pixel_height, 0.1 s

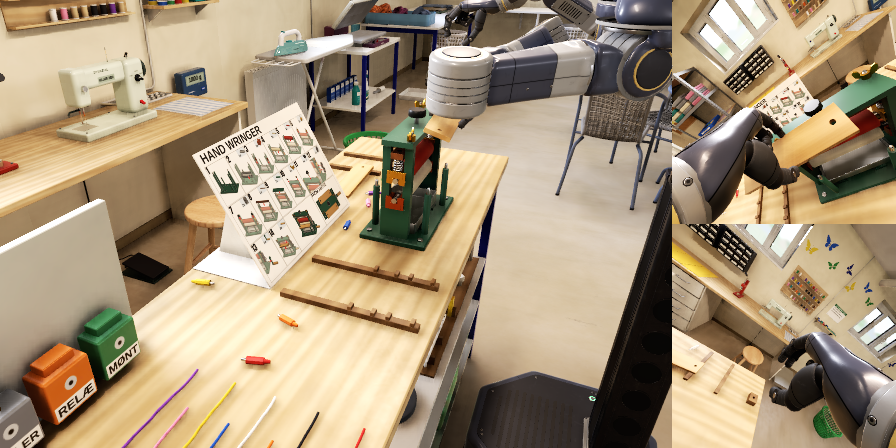R 344 213 1541, -38 91 18, -82 -42 38, 41, tips 15 19 124, 23 75 125, 6 75 125, -10 41 66, -21 40 59. L 237 307 1071, -29 95 12, 89 31 -33, 33, tips 15 -15 124, 15 -80 126, 7 -45 63, -10 -43 56, -22 -42 51. Base. Camera 600, 0 47 88, 100 0 0

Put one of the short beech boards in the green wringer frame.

R457036387500500500501t500500500i500500500m500500500r500500500l500500500 L454119274502503504485t500488499i501513499m500500500r500500501l500500500 B500500500
